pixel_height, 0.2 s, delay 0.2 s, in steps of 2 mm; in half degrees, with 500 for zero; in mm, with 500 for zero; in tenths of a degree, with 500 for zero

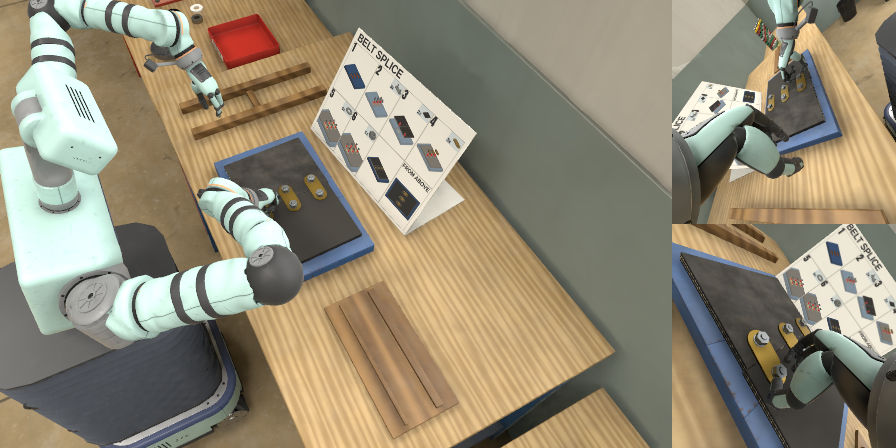R -162 986 680, 2 100 2, 68 -2 74, 15, tips 14 20 91, 14 59 92, 5 37 62. L -301 887 926, 1 100 0, -78 1 62, 17, tips 13 -19 104, 13 -60 105, 5 -37 62. Base. Camera 1887, 0 83 55, 100 0 0

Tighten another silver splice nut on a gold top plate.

R265216449500500500501t500500500i501500500m500500500 L211108500500500500499t500500500i500500500m500500499 B500500500
